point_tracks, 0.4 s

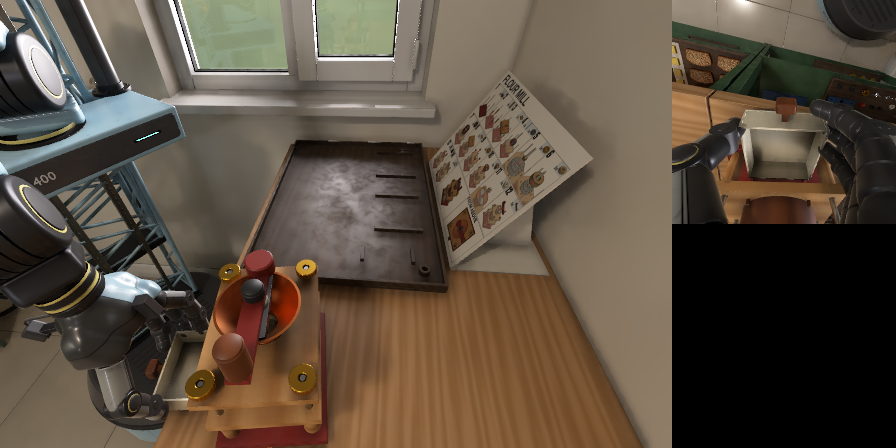R -246 207 477, 23 72 66, -5 -67 74, 96, tips 0 -60 176, 30 39 178, 0 59 178, -30 59 178. Camera 1364, -3 -75 -66
0: (113.2, 320.8, 0.398)
1: (154.5, 405.3, 0.433)
2: (180.6, 327.2, 0.520)
3: (0.000, -0.060, 0.176)
4: (0.030, 0.039, 0.178)
5: (0.000, 0.059, 0.178)
6: (-0.030, 0.059, 0.178)

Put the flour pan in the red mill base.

0: (118.4, 320.3, 0.398)
1: (161.1, 398.9, 0.439)
2: (183.1, 331.0, 0.514)
3: (0.000, -0.034, 0.174)
4: (0.030, 0.039, 0.177)
5: (0.000, 0.038, 0.177)
6: (-0.030, 0.039, 0.178)
